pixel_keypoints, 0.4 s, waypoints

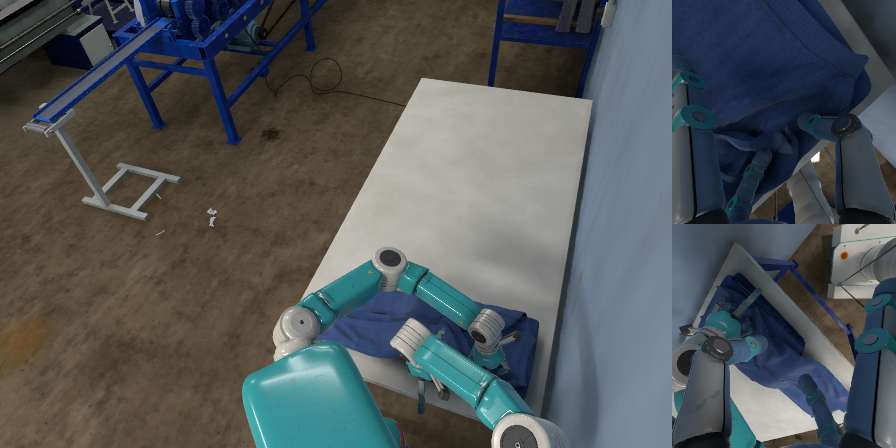R 226 342 1163, 35 51 78, -87 -14 48, 45, tips 0 -29 123, 93 0 111, 0 29 123, -96 0 109. L 423 404 1392, 24 70 68, 88 15 -46, 40, tips 0 26 123, 92 0 112, 0 -26 123, -96 0 108. Base. Camera 1425, -11 -67 -74

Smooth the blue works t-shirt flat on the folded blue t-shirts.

R585694500611725499582711501t500500500i503500497m500501499r501500500 L649684504663722502638712505t500500500i503500497m500500500r500500500
